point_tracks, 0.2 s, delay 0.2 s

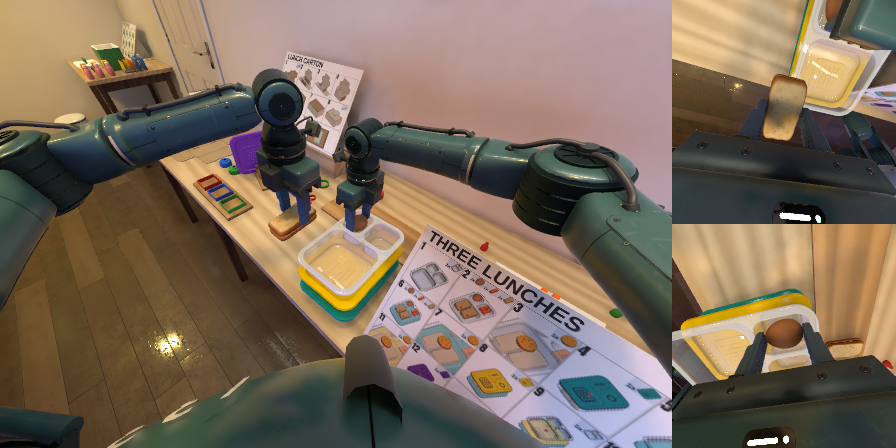R 54 -11 612, 0 71 70, 67 -52 52, 50. L -81 -25 492, 0 71 70, 75 47 -47, 45. Base. Head 6 45. Camera 578, 0 -71 -70
0: (360.7, 177.5, 0.528)
1: (348.0, 226.3, 0.594)
2: (366.0, 211.5, 0.631)
10: (285.1, 155.0, 0.408)
11: (305.2, 217.7, 0.477)
12: (282.8, 202.9, 0.508)
base: (0.000, 0.000, 0.000)
head: (0.099, 0.779)

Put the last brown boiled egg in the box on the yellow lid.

0: (360.9, 176.9, 0.527)
1: (349.0, 225.1, 0.595)
2: (365.4, 211.8, 0.628)
10: (285.8, 155.2, 0.408)
11: (304.9, 217.3, 0.478)
12: (284.1, 203.6, 0.507)
